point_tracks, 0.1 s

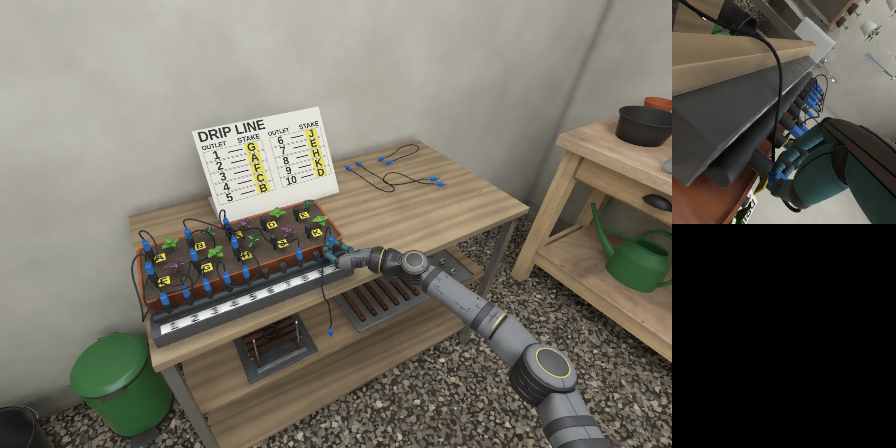R -8 57 916, -52 -47 71, -85 34 -40, 5, tips 5 31 103, 16 46 104, 4 51 105. Base. Camera 1544, 0 -78 -63
0: (358.5, 271.9, 0.831)
1: (336.1, 243.5, 0.921)
2: (327.7, 247.1, 0.911)
3: (0.005, 0.031, 0.103)
4: (0.016, 0.046, 0.104)
5: (0.004, 0.051, 0.105)
base: (0.000, 0.000, 0.000)

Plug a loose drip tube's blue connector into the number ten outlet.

0: (358.2, 272.0, 0.830)
1: (335.7, 243.6, 0.920)
2: (327.5, 247.1, 0.910)
3: (0.006, 0.030, 0.103)
5: (0.004, 0.052, 0.105)
